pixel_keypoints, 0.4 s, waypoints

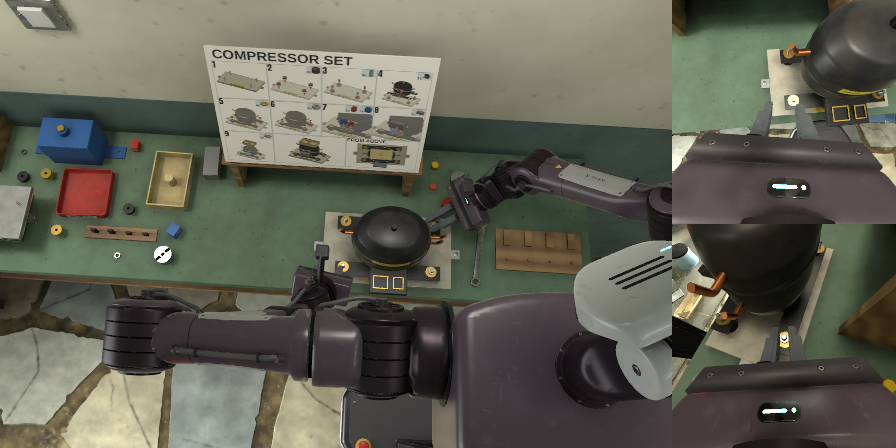R 224 -1 1354, -70 45 56, -34 -89 29, 12. L -14 96 1244, 13 -26 96, 97 21 -8, 32. Base. Camera 1339, 0 -32 -95

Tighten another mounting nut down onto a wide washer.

R643480493596505500596493498 L483598500 B500500500
